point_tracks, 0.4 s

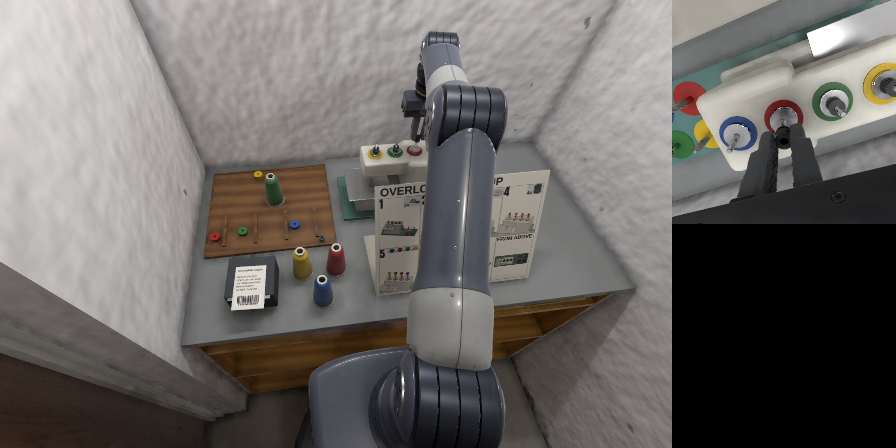R 221 -239 886, 0 59 81, -100 5 -3, 15. Base. Head -7 54. Camera 818, 0 -59 -81
0: (427.4, 93.4, 0.789)
1: (423.7, 133.6, 0.887)
2: (411.0, 134.1, 0.885)
base: (0.000, 0.000, 0.000)
head: (-0.127, 0.942)

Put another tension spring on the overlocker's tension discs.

0: (426.8, 95.9, 0.793)
1: (420.5, 135.7, 0.890)
2: (413.0, 136.0, 0.890)
head: (-0.126, 0.941)
